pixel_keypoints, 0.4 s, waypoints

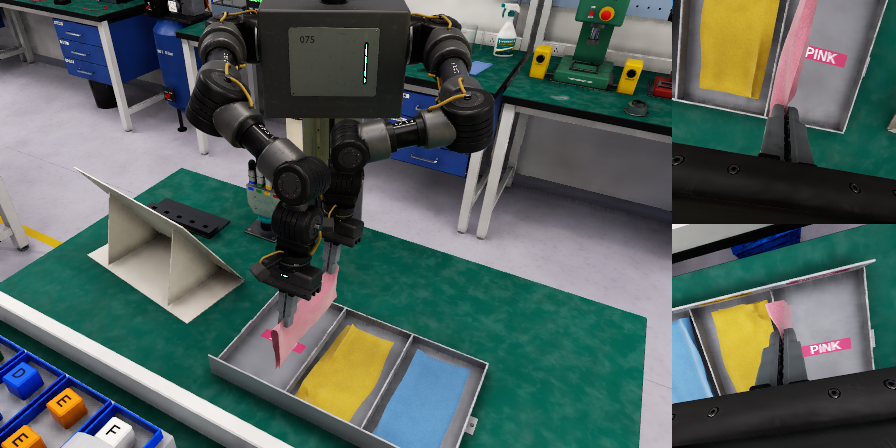R -98 186 1002, -14 92 38, -88 -29 38, 2. L -14 95 1129, -14 92 38, -88 -29 38, 3. Base. Camera 924, 1 -81 -59

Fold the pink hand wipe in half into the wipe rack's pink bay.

R456563498453646500446641498 L500491498487562500498568498 B500500499
